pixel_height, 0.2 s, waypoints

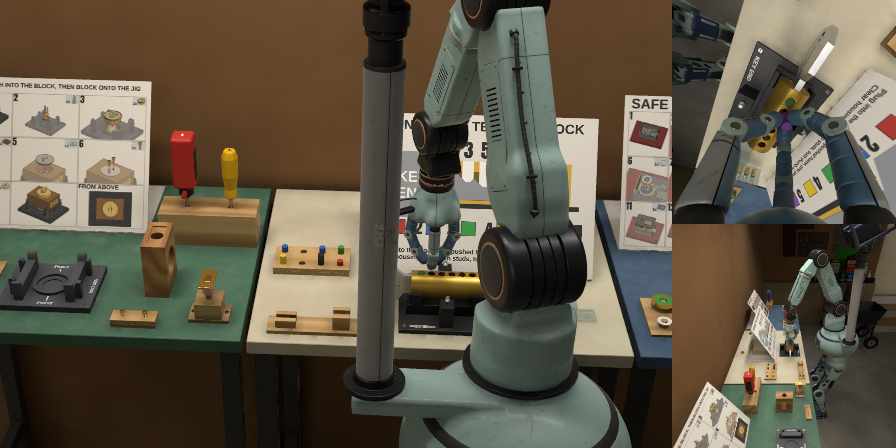R 176 1055 1588, 0 100 0, 5 0 100, 7, tips 0 -10 146, 12 6 146, -9 5 146. Base. Camera 1163, 0 53 85, 100 -1 0

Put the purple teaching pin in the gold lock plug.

R432259107503500502493t500508496i488493493m512494493 B500500500
